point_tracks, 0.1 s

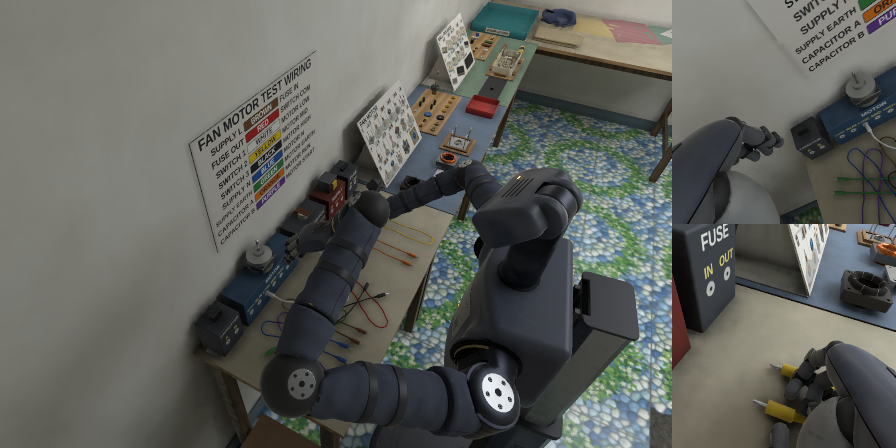R 118 -16 1676, -37 48 79, 51 -60 61, 13, tips 17 27 107, 18 67 108, 7 44 74, -10 40 66, -21 40 59. L -36 78 943, -1 71 70, 93 27 -25, 96, tips 15 12 123, 21 -106 124, 4 -106 125, -13 -107 122, -28 -104 102. Camera 1166, 1 -71 -70
0: (380.0, 202.6, 1.581)
1: (363.7, 221.5, 1.666)
2: (367.8, 216.4, 1.686)
3: (0.017, 0.027, 0.107)
4: (0.018, 0.067, 0.108)
5: (0.007, 0.044, 0.074)
6: (-0.010, 0.040, 0.066)
7: (-0.021, 0.040, 0.059)
10: (317.5, 219.4, 0.859)
11: (343.6, 267.1, 0.929)
12: (294.0, 251.7, 0.958)
13: (0.015, 0.012, 0.123)
14: (0.021, -0.106, 0.124)
15: (0.004, -0.106, 0.125)
16: (-0.013, -0.107, 0.122)
17: (-0.028, -0.104, 0.102)

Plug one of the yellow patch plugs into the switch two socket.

0: (379.9, 203.2, 1.583)
1: (363.6, 222.1, 1.668)
2: (367.7, 216.9, 1.688)
4: (0.018, 0.066, 0.108)
5: (0.007, 0.044, 0.075)
10: (317.5, 219.4, 0.859)
11: (343.6, 267.2, 0.928)
12: (294.0, 251.7, 0.958)
